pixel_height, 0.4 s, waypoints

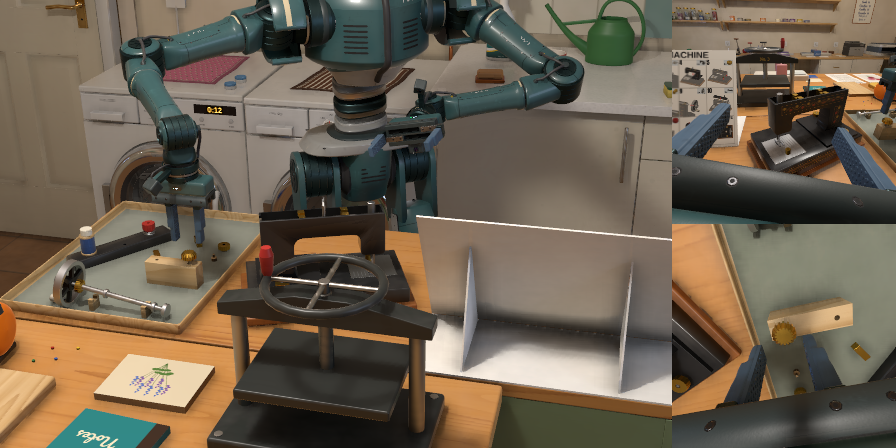R -307 776 1659, 0 100 0, -96 0 28, 41. L 111 660 1799, -37 6 -93, -90 21 38, 110. Base. Camera 888, -1 42 91, 100 3 0

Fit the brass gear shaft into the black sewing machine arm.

R187243094500500500500 L399147229 B500500500
